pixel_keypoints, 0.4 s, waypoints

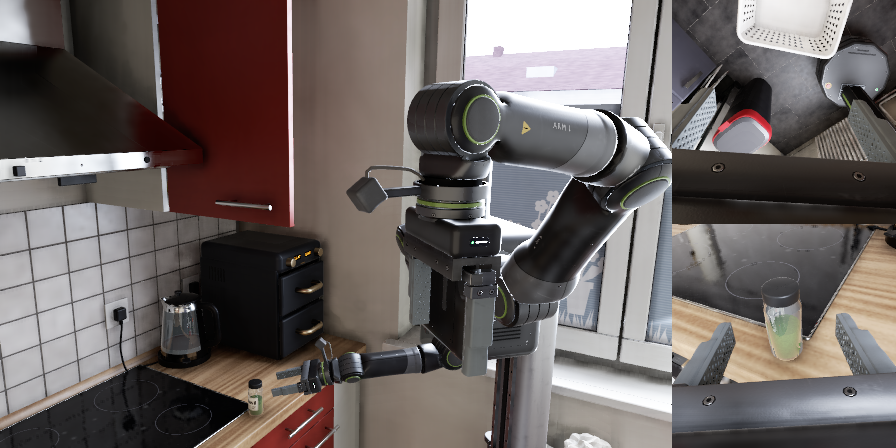R -161 447 1427, -97 23 7, 2 -19 98, 83. L 107 109 505, 0 98 19, -25 -19 95, 110. Camera 1713, 0 -98 -19

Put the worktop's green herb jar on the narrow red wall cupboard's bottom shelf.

R483727501440755501444728501 L612485500580628500639706500
